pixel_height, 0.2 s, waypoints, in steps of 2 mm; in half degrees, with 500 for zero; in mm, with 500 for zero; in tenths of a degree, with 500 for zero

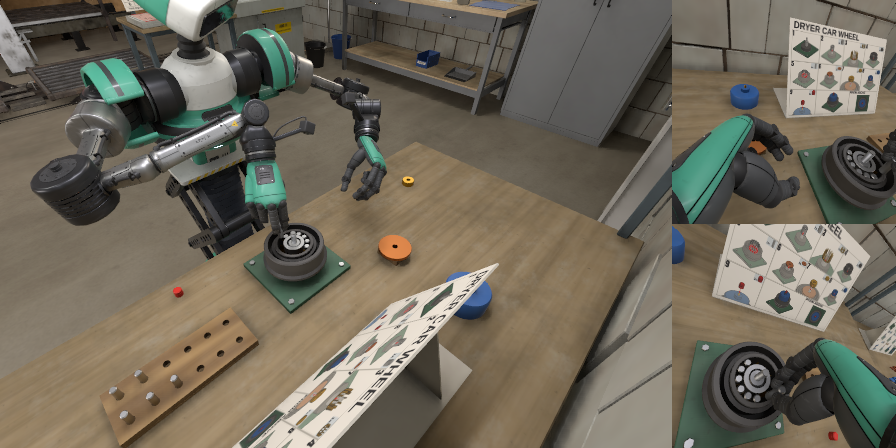R -120 480 521, 0 100 0, 24 1 -97, 2, tips 15 36 124, 24 53 126, 6 54 124, -10 43 56, -22 42 51. L 39 478 637, -54 67 -52, -69 0 72, 28, tips 15 -25 124, 24 -68 125, 6 -68 125, -10 -41 66, -22 -40 60. Base. Camera 1471, 0 68 74, 100 0 0

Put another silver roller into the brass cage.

R279224495500500500498t502509497i499494498m500496498r500500500l500500500 L351189496500500500501t500500500i500500500m500501500r500500499l500500500 B500500500
